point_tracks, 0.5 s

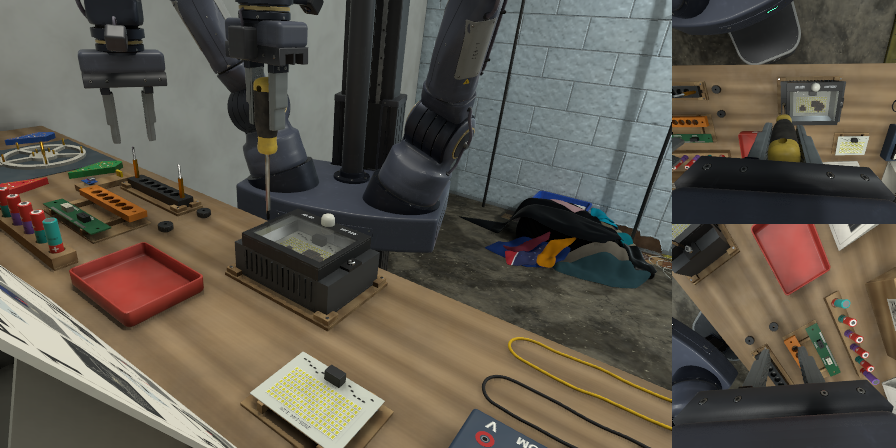R -315 -141 699, -4 90 44, -89 16 -43, 39. L -93 -144 608, -4 90 43, 72 33 -61, 33. Base. Camera 1163, 5 -90 -43
0: (120.0, 50.3, 0.647)
1: (152.9, 131.0, 0.712)
2: (111.7, 134.0, 0.686)
10: (263.8, 19.5, 0.556)
11: (278.6, 120.4, 0.591)
12: (254.0, 113.2, 0.624)
base: (0.000, 0.000, 0.000)

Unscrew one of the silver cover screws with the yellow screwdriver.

0: (119.9, 50.3, 0.647)
1: (152.8, 131.0, 0.712)
2: (111.7, 133.9, 0.686)
10: (264.5, 29.2, 0.560)
11: (269.9, 126.5, 0.605)
12: (263.0, 123.3, 0.619)
